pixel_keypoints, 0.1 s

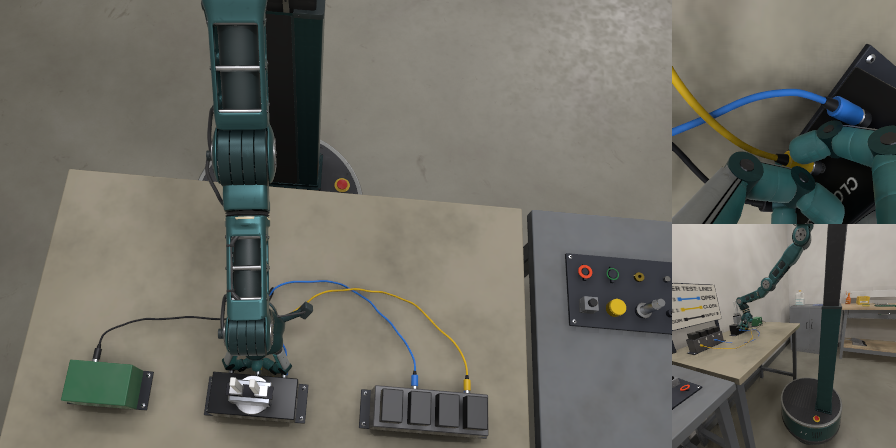R -141 255 1149, -7 64 77, -5 77 -64, 21, tips 0 29 105, 12 7 133, -11 6 133. Base. Camera 2020, 4 -36 -93

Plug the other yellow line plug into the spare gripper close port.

R421660496425699492423718501t500500500i489493492m512493490
